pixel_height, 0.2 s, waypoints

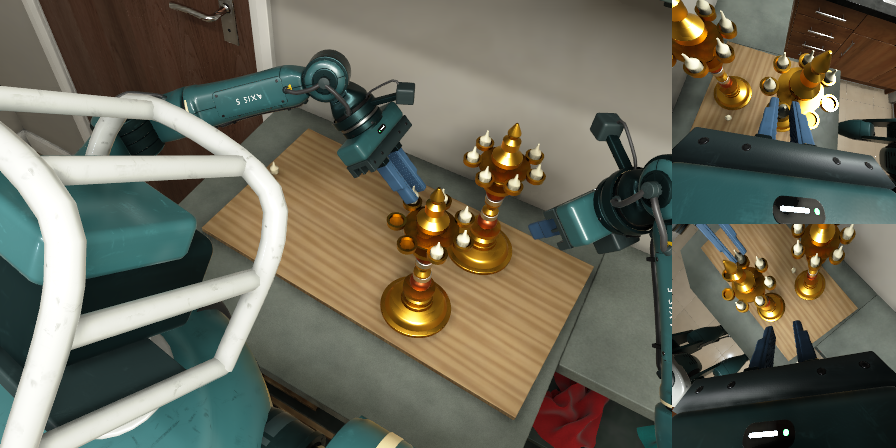R 269 583 470, -25 85 47, 88 0 47, 26. L 115 662 599, 60 70 -38, -53 0 -85, 16. Base. Camera 927, 0 78 63, 100 0 0

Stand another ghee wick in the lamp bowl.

R549224344500499500500 L411192258500500500510 B500501500
